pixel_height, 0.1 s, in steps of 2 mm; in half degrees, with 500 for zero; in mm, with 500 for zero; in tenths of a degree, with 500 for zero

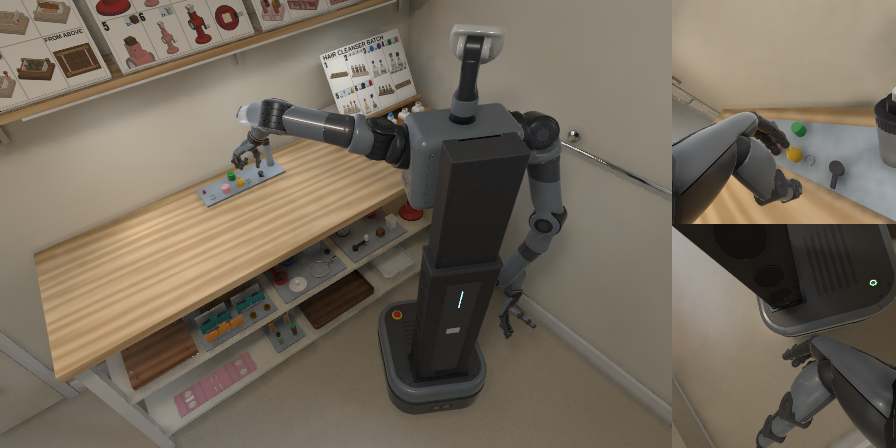R 605 1430 804, 46 46 -76, -54 82 17, 96, tips 17 -13 122, 29 106 123, 6 107 125, -18 107 121. L -417 930 1295, 0 100 0, 100 0 -9, 48, tips 17 -14 124, 26 -79 125, 6 -79 124, -13 -40 67. Base. Camera 1896, -5 70 71, 100 8 0

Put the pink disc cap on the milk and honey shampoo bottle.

R519329233t500500500 L235169479500495500499t500500500i501500500m500500500r500500500 B500500500
